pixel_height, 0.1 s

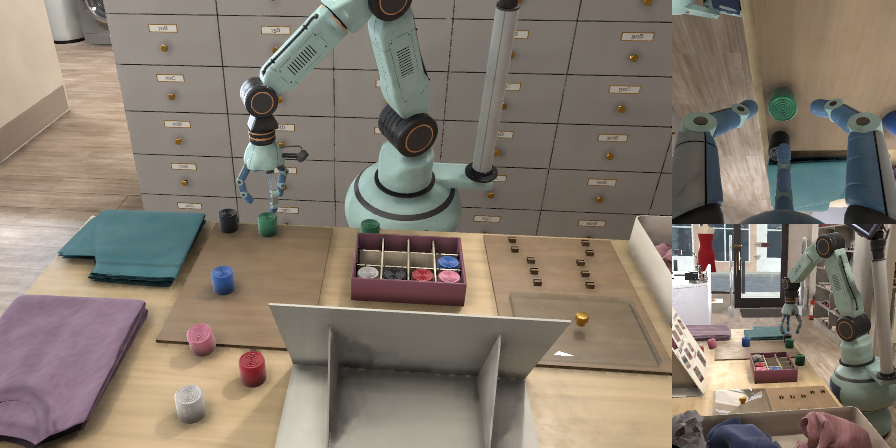R -168 716 1287, 1 100 0, -59 0 -80, 68, tips 0 -42 146, 36 21 147, -37 21 146. Base. Camera 822, 0 52 85, 100 1 0

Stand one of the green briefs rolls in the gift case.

R266206081500500501500i500500500m501499501
